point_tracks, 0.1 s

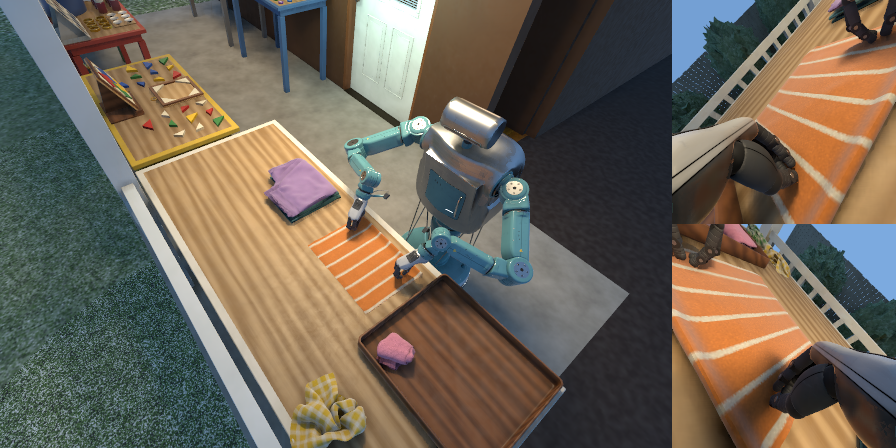R 82 10 1493, -4 63 77, -58 61 -53, 4, tips 15 38 124, 21 56 125, 5 57 126. L 257 191 1353, -3 64 77, 94 -24 24, 3, tips 15 -38 124, 21 -56 125, 4 -56 125. Base. Camera 1970, 4 -64 -77
0: (356.6, 206.5, 1.401)
1: (355.7, 223.6, 1.500)
2: (352.6, 227.0, 1.487)
3: (0.015, 0.038, 0.124)
4: (0.021, 0.056, 0.125)
5: (0.005, 0.057, 0.126)
10: (407.2, 254.7, 1.260)
11: (403.9, 271.4, 1.356)
12: (398.5, 273.0, 1.350)
13: (0.015, -0.038, 0.124)
14: (0.021, -0.056, 0.125)
15: (0.004, -0.056, 0.125)
base: (0.000, 0.000, 0.000)

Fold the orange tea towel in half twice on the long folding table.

0: (356.9, 206.6, 1.402)
1: (356.0, 223.5, 1.501)
2: (352.9, 227.1, 1.488)
3: (0.015, 0.037, 0.124)
5: (0.004, 0.057, 0.125)
10: (407.2, 254.6, 1.262)
11: (404.1, 271.3, 1.357)
12: (398.4, 273.0, 1.351)
13: (0.015, -0.037, 0.124)
14: (0.021, -0.058, 0.126)
15: (0.004, -0.056, 0.126)
